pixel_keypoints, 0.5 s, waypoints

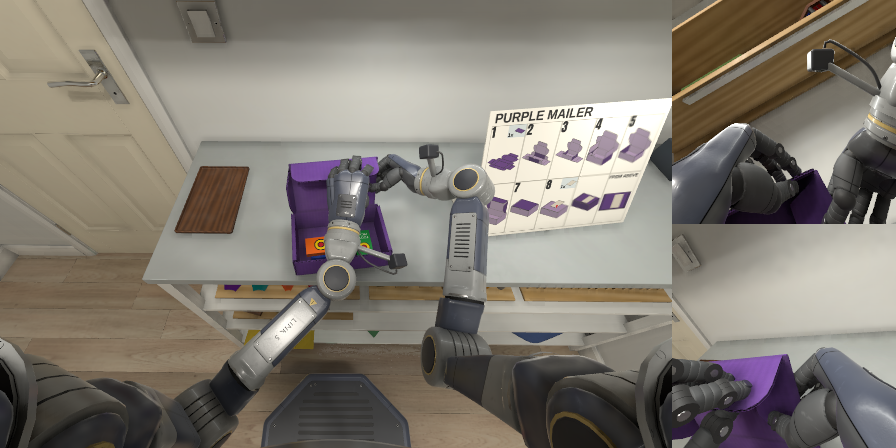R 67 -95 667, -82 35 45, -3 -82 57, 1, tips 17 31 123, 21 49 125, 5 47 124, -12 49 120, -28 49 110. L 55 -108 589, 20 -55 81, 1 83 56, 0, tips 17 -40 125, 28 -52 125, 5 -55 125, -13 -55 123, -27 -52 110. Base. Head 0 55. Camera 1415, 0 -57 -82

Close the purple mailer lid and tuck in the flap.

R575404498527441502527434496t502527489i497478489m499490494r500500500l500500500 L518422432526415464527396467t504466482i491516493m499506497r501508497l501503499 B500500500
